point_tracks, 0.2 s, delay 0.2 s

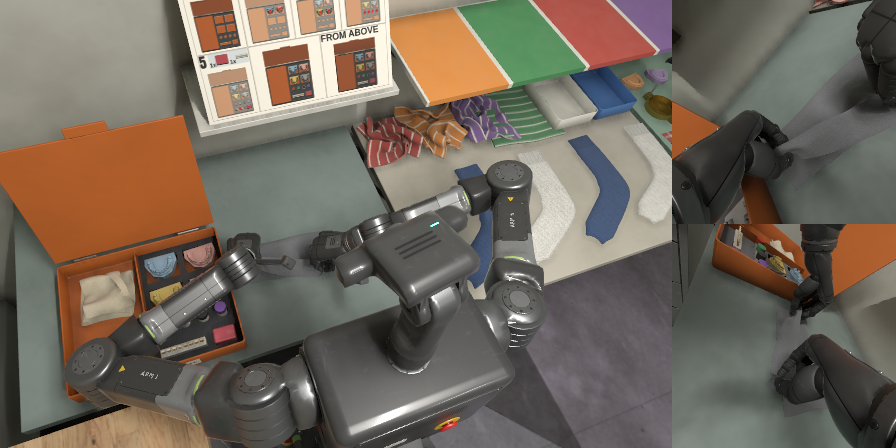R -31 110 1191, -9 51 86, -98 -20 1, 0, tips 15 39 123, 16 54 124, 6 45 63, -10 43 56, -22 42 51. L -203 95 1182, -7 51 86, 7 86 -50, 1, tips 16 -41 123, 20 -56 125, 4 -56 125, -13 -52 122, -28 -53 109. Base. Camera 1901, 7 -51 -86
0: (326.3, 244.6, 1.088)
1: (326.4, 267.8, 1.191)
2: (318.6, 266.2, 1.191)
3: (0.015, 0.039, 0.123)
4: (0.016, 0.054, 0.124)
5: (0.006, 0.045, 0.063)
6: (-0.010, 0.043, 0.056)
7: (-0.022, 0.042, 0.051)
10: (249.0, 238.1, 1.079)
11: (253.1, 265.1, 1.177)
12: (253.3, 257.6, 1.187)
13: (0.016, -0.041, 0.123)
14: (0.020, -0.056, 0.125)
15: (0.004, -0.056, 0.125)
16: (-0.013, -0.052, 0.122)
17: (-0.028, -0.053, 0.109)
base: (0.000, 0.000, 0.000)

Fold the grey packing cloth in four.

0: (326.7, 239.8, 1.081)
1: (326.9, 263.6, 1.184)
2: (318.8, 261.9, 1.184)
3: (0.016, 0.045, 0.121)
4: (0.017, 0.048, 0.122)
6: (-0.011, 0.043, 0.056)
7: (-0.021, 0.041, 0.051)
10: (248.9, 235.2, 1.074)
11: (253.0, 262.5, 1.172)
12: (253.2, 255.1, 1.182)
13: (0.016, -0.045, 0.122)
14: (0.020, -0.051, 0.123)
15: (0.004, -0.054, 0.124)
